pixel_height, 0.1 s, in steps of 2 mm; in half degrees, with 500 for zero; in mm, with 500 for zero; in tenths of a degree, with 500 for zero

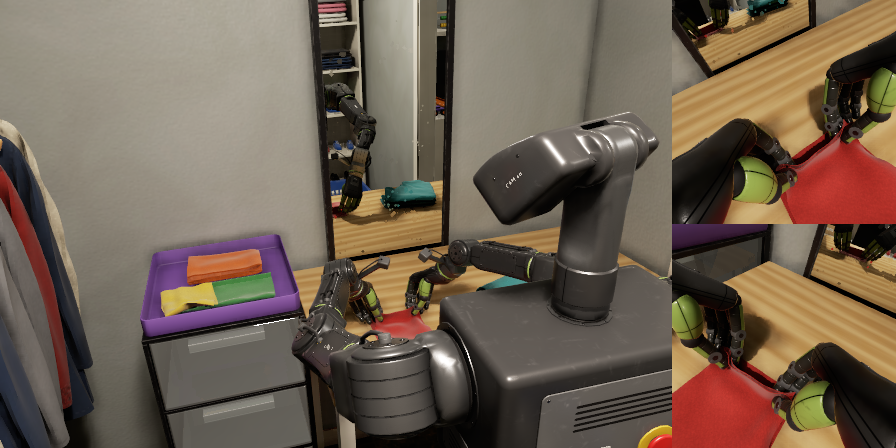R 158 753 1146, -32 92 -24, -43 9 90, 0, tips 16 41 123, 21 55 125, 4 52 125, -12 49 122, -28 51 110. L 64 754 1125, 39 92 -8, 0 -9 -100, 0, tips 18 -43 123, 22 -55 126, 4 -51 125, -13 -47 122, -27 -50 109. Base. Camera 1580, -2 40 92, 100 6 0

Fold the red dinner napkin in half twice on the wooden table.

R412310412503500500500t500505498i500496499m500498499r500500500l500500500 L377316411502500501500t498486494i498510496m501503498r500500500l500500500 B500500500
